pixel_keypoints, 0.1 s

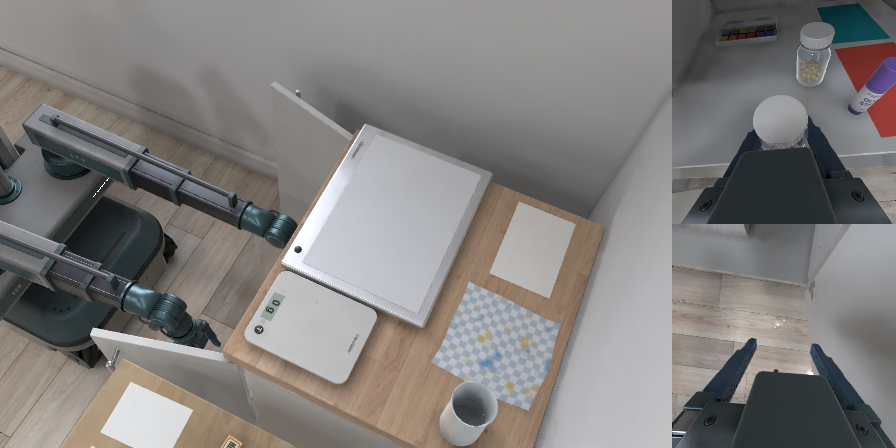R -325 340 1710, 22 59 77, -39 78 -49, 80. L 27 168 1737, 67 63 39, -44 76 -48, 53. Camera 1997, 3 -52 -85

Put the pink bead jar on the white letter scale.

R353666500 L477552499504609498514580496
